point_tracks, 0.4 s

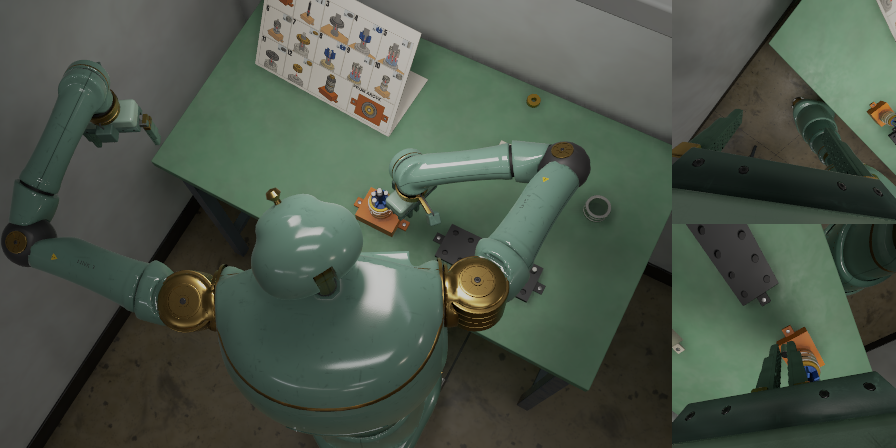R 170 -33 1659, 9 34 94, -73 67 -17, 10. L -420 -170 1484, 9 33 94, 100 -3 -8, 110. Base. Camera 2548, -9 -33 -94
0: (410.6, 187.9, 1.546)
1: (415.3, 203.9, 1.661)
2: (405.8, 212.8, 1.656)
10: (103.1, 110.0, 1.372)
11: (157.6, 137.1, 1.479)
12: (94.7, 139.9, 1.490)
base: (0.000, 0.000, 0.000)

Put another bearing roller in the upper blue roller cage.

0: (390.8, 179.6, 1.559)
1: (395.1, 197.5, 1.674)
2: (388.4, 203.1, 1.670)
10: (103.2, 110.1, 1.371)
11: (157.8, 137.2, 1.478)
12: (94.9, 140.0, 1.489)
base: (0.000, 0.000, 0.001)
